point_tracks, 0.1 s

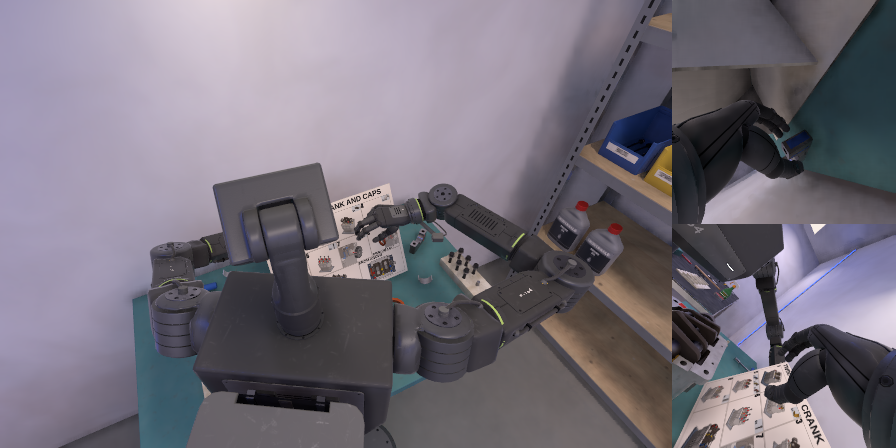R 80 33 910, -60 56 58, -78 -23 -59, 44, tips 13 11 104, 20 67 105, 5 67 105, -8 34 56, -18 33 50. L -85 68 1248, 41 -15 90, -80 -53 28, 43, tips 13 -12 105, 20 -67 105, 5 -67 105, -9 -33 56, -18 -33 50. Base. Camera 976, -4 -70 -72
0: (400.4, 208.4, 0.841)
1: (375.9, 238.7, 0.929)
2: (357.4, 233.5, 0.891)
3: (0.013, 0.011, 0.104)
4: (0.020, 0.067, 0.105)
5: (0.005, 0.067, 0.105)
6: (-0.008, 0.034, 0.056)
7: (-0.018, 0.033, 0.050)
10: (292.4, 250.5, 1.140)
11: (303.3, 237.8, 1.257)
12: (317.6, 247.9, 1.239)
13: (0.013, -0.012, 0.105)
14: (0.020, -0.067, 0.105)
15: (0.005, -0.067, 0.105)
16: (-0.009, -0.033, 0.056)
17: (-0.018, -0.033, 0.050)
base: (0.000, 0.000, 0.000)

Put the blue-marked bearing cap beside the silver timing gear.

3: (0.013, 0.010, 0.104)
4: (0.020, 0.068, 0.105)
10: (294.4, 250.5, 1.144)
11: (305.0, 237.9, 1.261)
12: (319.3, 247.9, 1.244)
13: (0.013, -0.011, 0.105)
14: (0.020, -0.068, 0.104)
16: (-0.008, -0.034, 0.055)
